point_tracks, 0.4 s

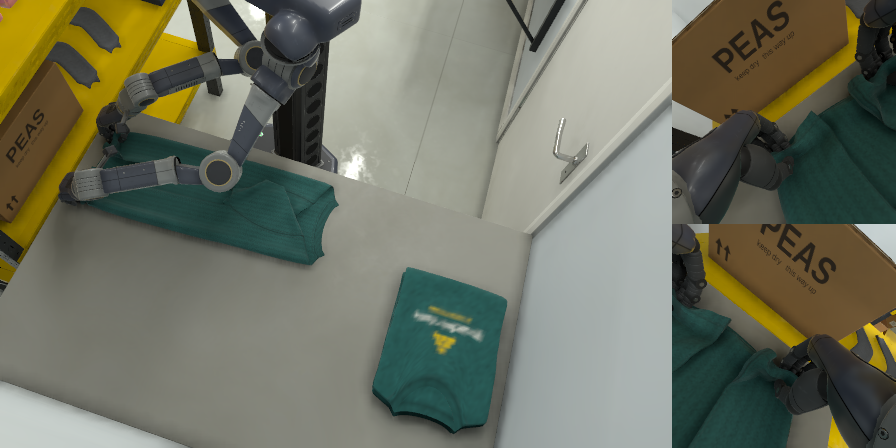R -617 -242 1589, -5 50 87, -98 -17 4, 6, tips 17 42 120, 21 62 124, 4 64 124, -12 63 122, -28 65 109. L -665 -81 1515, 0 33 95, 92 38 -14, 8, tips 17 -41 121, 21 -62 124, 4 -65 124, -12 -64 122, -28 -66 109. Base. Camera 1409, 6 -40 -91
0: (105.1, 109.5, 1.485)
1: (122.4, 138.6, 1.588)
2: (113.6, 137.1, 1.589)
3: (0.017, 0.042, 0.120)
4: (0.021, 0.062, 0.124)
5: (0.004, 0.064, 0.124)
6: (-0.012, 0.063, 0.122)
7: (-0.028, 0.065, 0.109)
10: (69.6, 175.1, 1.401)
11: (94.1, 195.1, 1.513)
12: (85.3, 191.2, 1.516)
13: (0.017, -0.041, 0.121)
14: (0.021, -0.062, 0.124)
15: (0.004, -0.065, 0.124)
16: (-0.012, -0.064, 0.122)
17: (-0.028, -0.066, 0.109)
base: (0.000, 0.000, 0.000)

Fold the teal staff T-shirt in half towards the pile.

0: (106.7, 110.4, 1.486)
1: (124.3, 139.6, 1.589)
2: (115.1, 138.1, 1.591)
3: (0.016, 0.039, 0.121)
4: (0.021, 0.058, 0.124)
5: (0.004, 0.061, 0.124)
6: (-0.012, 0.060, 0.122)
7: (-0.028, 0.061, 0.109)
10: (71.2, 176.2, 1.402)
11: (95.7, 196.0, 1.514)
12: (87.2, 192.3, 1.518)
13: (0.015, -0.039, 0.122)
14: (0.021, -0.059, 0.124)
15: (0.004, -0.062, 0.124)
16: (-0.012, -0.060, 0.122)
17: (-0.028, -0.061, 0.109)
